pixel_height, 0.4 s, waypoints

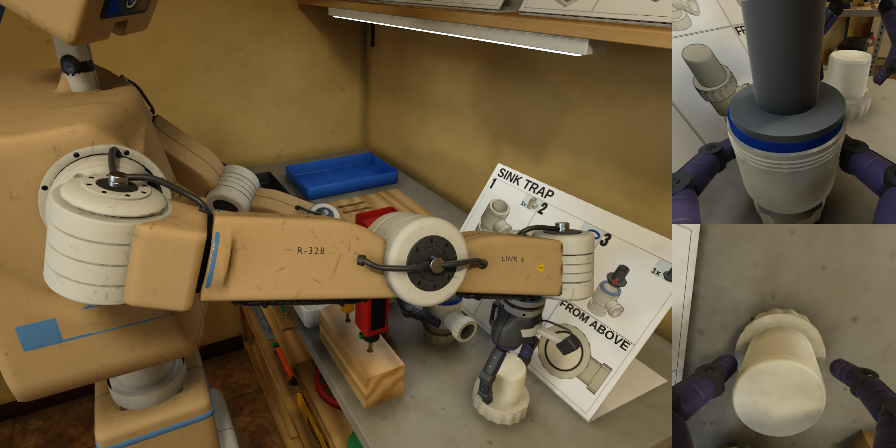R 258 570 542, -1 100 0, -77 -1 -64, 73, tips 0 -45 146, 0 45 146. L 197 564 717, 77 26 -59, -61 0 -79, 61, tips 0 42 146, 0 -36 146. Base. Camera 624, -1 47 88, 100 1 0

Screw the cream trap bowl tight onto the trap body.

R503378053500500500492t500503500i500498500 L443308060500500500485t500467492i500546482 B500500500
